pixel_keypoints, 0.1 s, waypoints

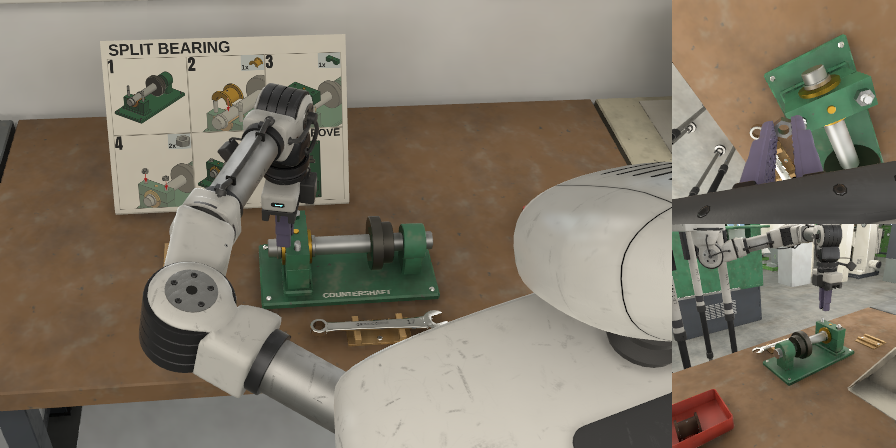R -77 14 1269, -3 73 68, 12 -68 73, 16. Camera 1908, 3 -73 -68

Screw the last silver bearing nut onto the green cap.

R457416511457514515457500505
